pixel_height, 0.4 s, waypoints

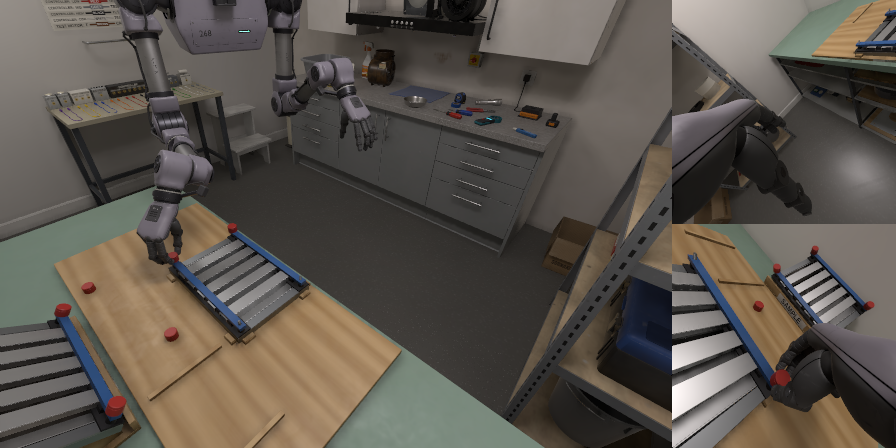R -406 562 614, 1 100 0, -27 0 -96, 18, tips 15 29 124, 22 63 125, 5 63 126, -12 43 56, -28 41 51. L 61 421 1034, 0 100 0, -56 0 83, 96, tips 15 12 123, 26 -105 124, 5 -106 125, -16 -106 122, -40 -102 103. Base. Camera 634, 1 60 80, 100 -2 0

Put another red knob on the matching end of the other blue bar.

R172255071500604500485t502512497i500493498m500493498r500500500l500500500 L351140214500500500500t500500500 B500500500
